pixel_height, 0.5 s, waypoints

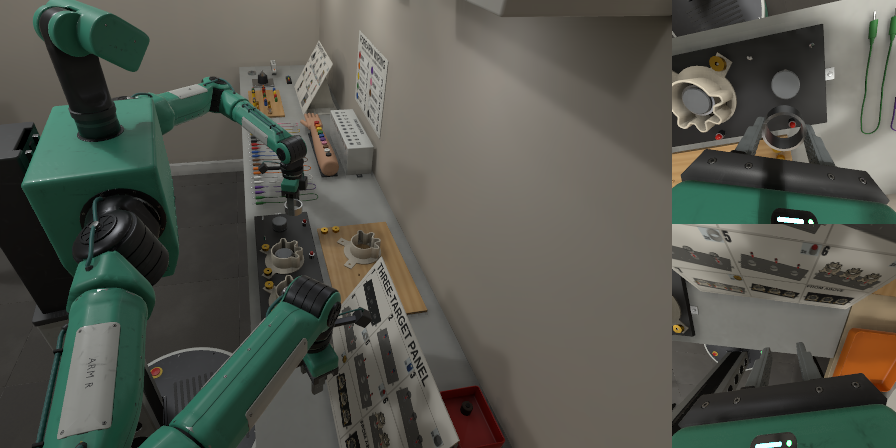R -22 702 419, 0 100 0, 48 0 -88, 36. L -112 803 1094, 0 100 1, 16 -1 99, 57. Base. Camera 900, 2 62 78, 100 -3 0

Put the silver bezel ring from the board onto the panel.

R311376198501500500500 L278212065499539501490 B500500500
